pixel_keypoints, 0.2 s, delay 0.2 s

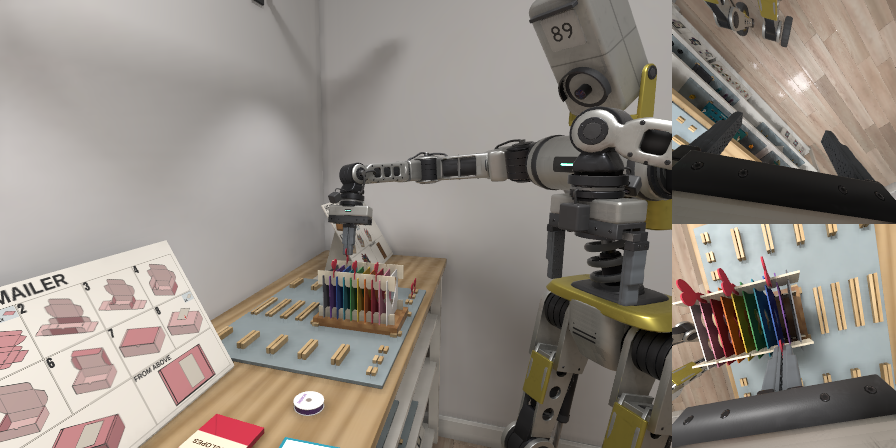R 32 72 1102, -7 99 -8, -94 -4 35, 1. L 357 82 577, 2 98 17, 27 16 -95, 110. Base. Camera 441, -2 -98 -17

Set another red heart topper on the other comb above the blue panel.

R514477501514543502508542499 B500500500
